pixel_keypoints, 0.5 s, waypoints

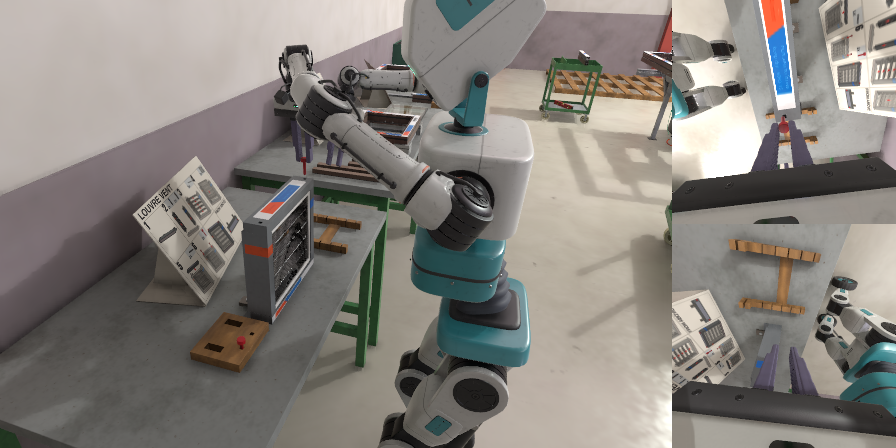R -6 -191 1395, -17 99 1, 95 17 -26, 20. L -85 -182 1230, 2 81 59, -95 -16 26, 18. Base. Camera 772, 2 -88 -47

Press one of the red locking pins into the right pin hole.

R504348500 L465339506464400504471402507 B500500500
